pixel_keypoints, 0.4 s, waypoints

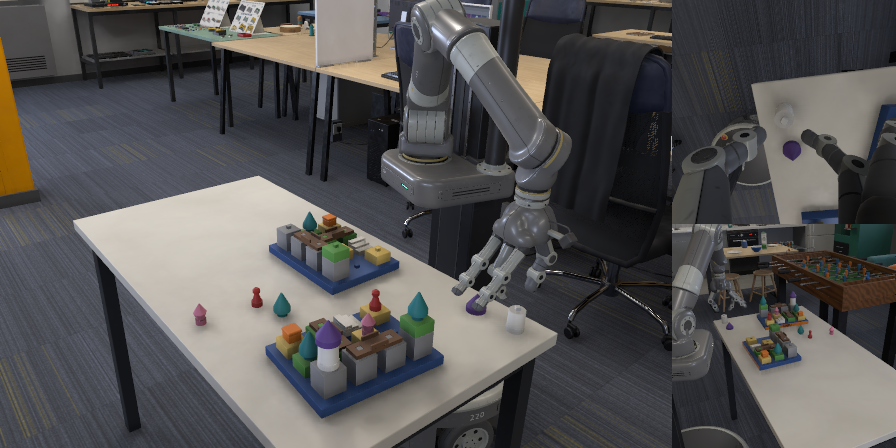R 352 119 1149, 0 91 42, -88 19 -43, 46, tips 0 -36 176, 30 124 157, 0 34 178, -30 122 159. Base. Camera 684, 0 -91 -42

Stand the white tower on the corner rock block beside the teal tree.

R688549516693623516666637514t500500500i500499500m500500500r500503497 B500500500
